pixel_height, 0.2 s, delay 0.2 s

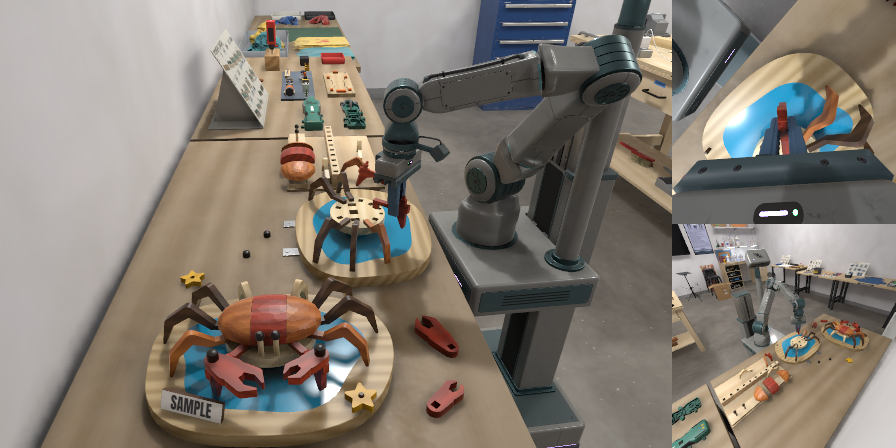R 125 490 910, 0 100 0, -55 0 -83, 10. Base. Camera 593, 0 50 86, 100 0 0

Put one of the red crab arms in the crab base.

R394217080500500500490 B500500500
